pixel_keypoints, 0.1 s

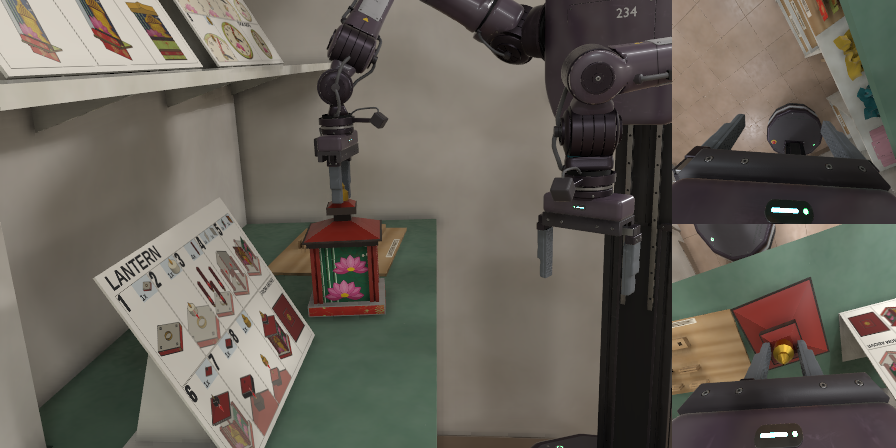R 11 -58 1248, 6 97 25, -33 26 -91, 38. L 356 75 906, 7 97 25, -68 -14 72, 110. Base. Camera 479, -7 -97 -25

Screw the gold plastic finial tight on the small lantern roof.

R501364501506453486503456514 L749454500705564500792590500 B500500500
